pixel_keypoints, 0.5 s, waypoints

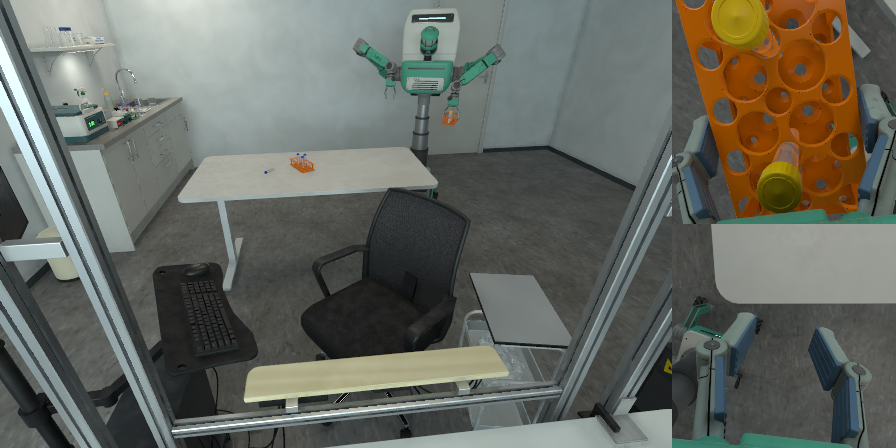R 408 -956 2669, -1 98 19, -99 -3 10, 44. L 832 -775 2571, -14 98 16, -90 -19 40, 97. Base. Camera 1607, -2 -87 -49

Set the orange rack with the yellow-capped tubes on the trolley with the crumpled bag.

R553285500557310500548310500 L616315500605339498619341501 B564537490
